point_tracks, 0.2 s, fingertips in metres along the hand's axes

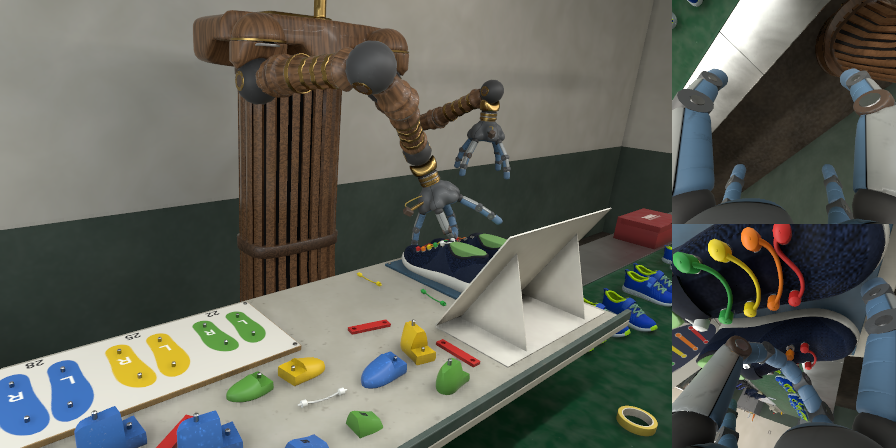R 356 39 1451, 44 88 20, 30 -35 89, 0, tips 0 -8 163, 131 0 168, 0 9 163, -131 0 169. L 544 -206 1824, -5 95 31, -79 15 -60, 195, tips 0 110 179, 110 0 179, 0 -110 179, -110 0 179. Base. Camera 557, 4 -95 -31
0: (438.4, 200.4, 1.427)
1: (454.1, 237.3, 1.442)
2: (454.6, 234.8, 1.460)
3 thumb: (0.000, -0.008, 0.163)
4 index: (0.131, 0.000, 0.168)
5 middle: (0.000, 0.009, 0.163)
6 ring: (-0.131, 0.000, 0.169)
10: (484.5, 136.1, 1.788)
11: (462.0, 170.8, 1.760)
12: (496.8, 165.8, 1.889)
13 thumb: (0.000, 0.110, 0.179)
14 index: (0.110, 0.000, 0.179)
15 middle: (0.000, -0.110, 0.179)
16 ring: (-0.110, 0.000, 0.179)
base: (0.000, 0.000, 0.000)

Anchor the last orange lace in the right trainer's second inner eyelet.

0: (437.1, 200.8, 1.427)
1: (452.8, 237.7, 1.442)
2: (453.4, 235.2, 1.460)
3 thumb: (0.000, -0.006, 0.161)
5 middle: (0.000, 0.006, 0.161)
10: (484.5, 136.0, 1.788)
11: (461.9, 170.8, 1.760)
12: (496.8, 165.8, 1.889)
